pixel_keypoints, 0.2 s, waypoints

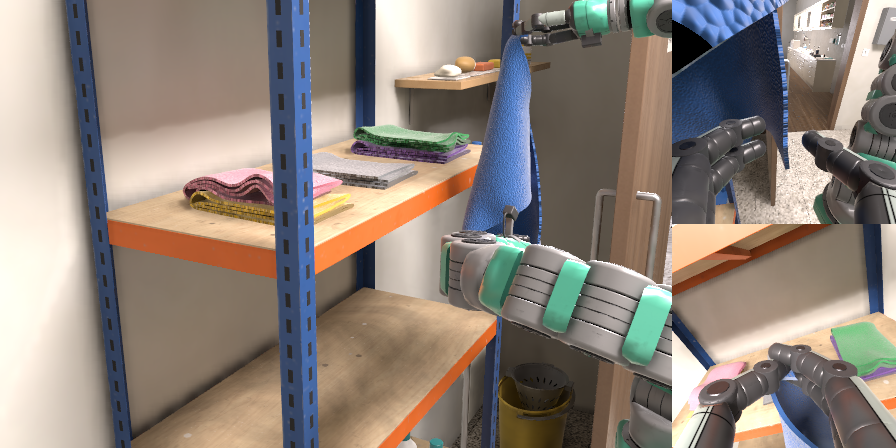R 324 -338 1249, -87 5 49, 49 6 87, 0, tips 0 -1 143, 12 -5 143, -12 5 147. L 368 45 1315, 64 -5 77, 77 17 -62, 31, tips 0 25 145, 12 -24 146, -12 -24 146. Camera 1671, -1 -96 -28

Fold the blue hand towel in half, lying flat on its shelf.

R754193500t500526482i500482488m500474484 L671543506714539505685530507t500503501i500498500m500498500
